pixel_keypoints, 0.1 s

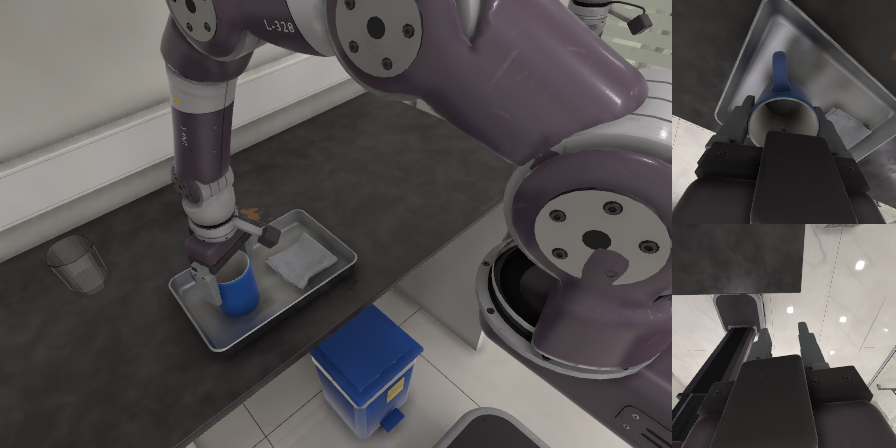R 451 -271 829, 8 73 67, 65 -55 53, 40. L -181 91 718, -2 70 71, 47 -63 63, 80. Camera 609, -7 -73 -68

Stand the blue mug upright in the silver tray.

R747196500722302500732284500 L381506500413545506372616493
